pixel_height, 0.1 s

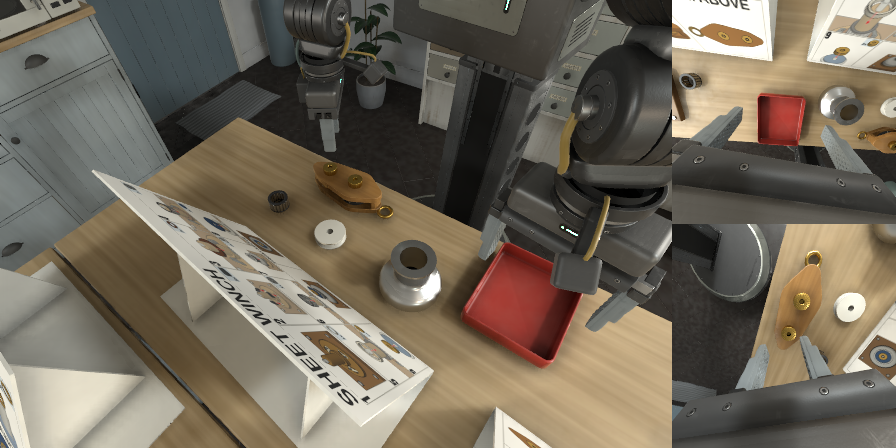R -41 419 550, 0 100 0, -10 0 -99, 44. L 187 353 197, 0 100 0, -68 0 73, 110. Base. Camera 546, -6 78 63, 100 8 0

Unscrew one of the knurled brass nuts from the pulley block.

R330137121500520500500 L538279192 B500500500
